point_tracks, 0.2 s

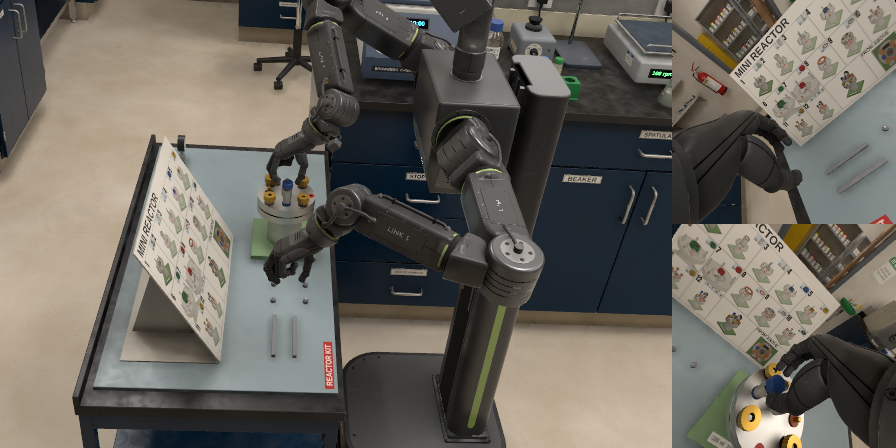R -106 -97 1756, -8 81 57, -100 -5 -8, 30, tips 12 18 105, 20 61 106, 6 61 106, -9 34 55, -18 33 49. L -87 98 1490, -8 82 57, 100 4 8, 33, tips 12 -17 104, 20 -62 106, 5 -62 105, -8 -34 55, -18 -33 50. Base. Camera 1146, 8 -82 -57
0: (289.7, 130.8, 1.687)
1: (298.3, 179.5, 1.758)
2: (275.3, 178.3, 1.754)
3: (0.012, 0.018, 0.105)
4: (0.020, 0.061, 0.106)
5: (0.006, 0.061, 0.106)
6: (-0.009, 0.034, 0.055)
7: (-0.018, 0.033, 0.049)
10: (291.9, 223.0, 1.421)
11: (302.7, 276.1, 1.492)
12: (274.5, 275.1, 1.488)
13: (0.012, -0.017, 0.104)
14: (0.020, -0.062, 0.106)
15: (0.005, -0.062, 0.105)
16: (-0.008, -0.034, 0.055)
17: (-0.018, -0.033, 0.050)
base: (0.000, 0.000, 0.000)

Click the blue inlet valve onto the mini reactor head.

0: (289.9, 127.3, 1.682)
1: (298.6, 176.3, 1.753)
2: (275.6, 175.1, 1.749)
4: (0.020, 0.060, 0.106)
5: (0.005, 0.061, 0.106)
10: (291.9, 223.1, 1.421)
11: (302.6, 276.2, 1.492)
12: (274.6, 275.1, 1.487)
13: (0.012, -0.016, 0.104)
